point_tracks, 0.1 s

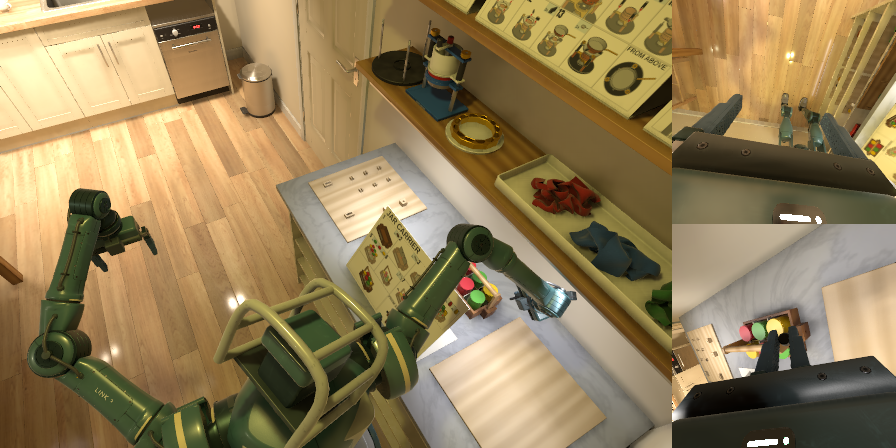R 567 224 1230, 5 11 99, 37 92 -12, 14. L -523 86 1012, -1 62 79, 91 -33 27, 110. Base. Camera 1274, 1 -62 -79
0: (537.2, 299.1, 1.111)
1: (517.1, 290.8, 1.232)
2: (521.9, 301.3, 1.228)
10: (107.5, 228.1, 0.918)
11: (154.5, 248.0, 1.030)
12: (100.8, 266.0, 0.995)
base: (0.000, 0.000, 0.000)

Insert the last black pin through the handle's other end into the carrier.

0: (540.8, 306.4, 1.110)
1: (519.2, 299.8, 1.230)
2: (520.5, 306.5, 1.228)
10: (107.5, 228.1, 0.918)
11: (154.6, 248.0, 1.030)
12: (100.8, 266.0, 0.995)
